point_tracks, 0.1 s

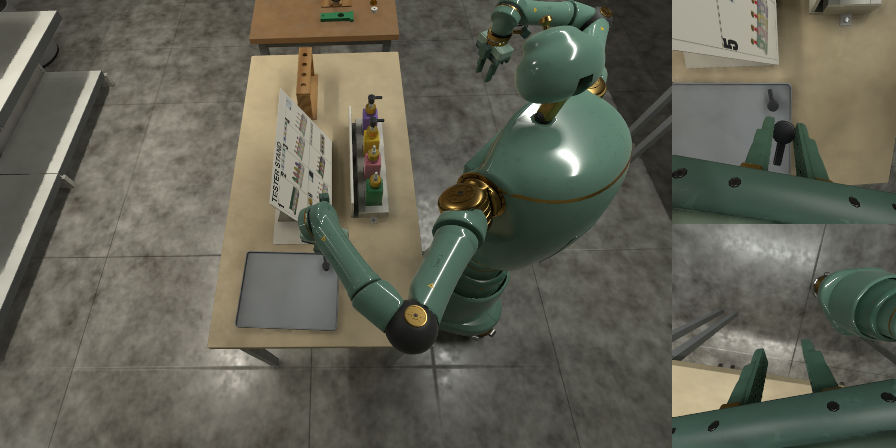R 489 -499 1188, 3 45 89, 40 81 -43, 40. L -20 59 973, 8 30 95, 96 21 -15, 23. Base. Camera 1071, -3 -45 -89
0: (496.0, 39.3, 1.081)
1: (477.6, 66.7, 1.200)
2: (488.1, 78.1, 1.175)
10: (322.6, 232.2, 0.859)
11: (335.4, 246.4, 0.970)
12: (320.1, 242.9, 0.976)
base: (0.000, 0.000, 0.000)

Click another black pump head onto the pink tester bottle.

0: (496.0, 39.3, 1.081)
1: (477.6, 66.7, 1.201)
2: (488.1, 78.0, 1.175)
10: (327.4, 223.9, 0.861)
11: (336.9, 237.6, 0.974)
12: (324.0, 236.5, 0.977)
